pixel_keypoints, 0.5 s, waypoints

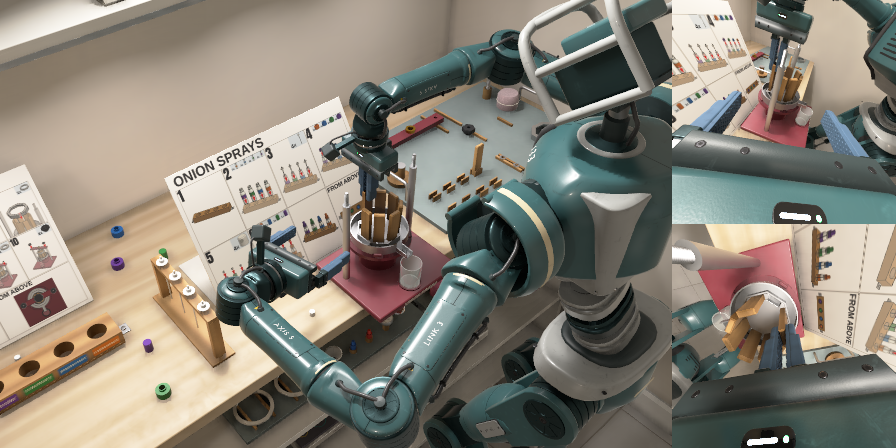R 64 -64 1389, 1 73 69, -66 -51 55, 7. L -35 39 1236, 58 -39 72, 81 37 -45, 109. Base. Camera 1057, -3 -74 -67

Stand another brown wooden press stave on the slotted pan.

R532381502535457503527449500 L436576500 B500499500
